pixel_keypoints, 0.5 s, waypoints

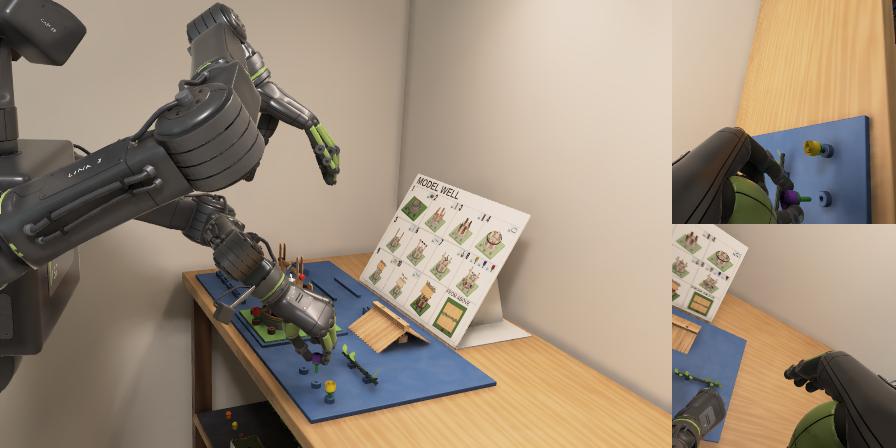R -69 -73 1051, -4 96 26, 99 0 16, 96, tips 15 -12 123, 21 106 124, 4 106 125, -13 107 122, -28 104 102. L -32 223 1206, 17 78 60, -92 -10 38, 6, tips 15 -30 124, 16 -59 126, 6 -44 67, -10 -41 59, -22 -40 54. Base. Camera 601, 4 -96 -26

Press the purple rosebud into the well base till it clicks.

Rt500500500 L466614500474688499485692501t501494498i500505499m500500500r500500500l500501501 B500500500
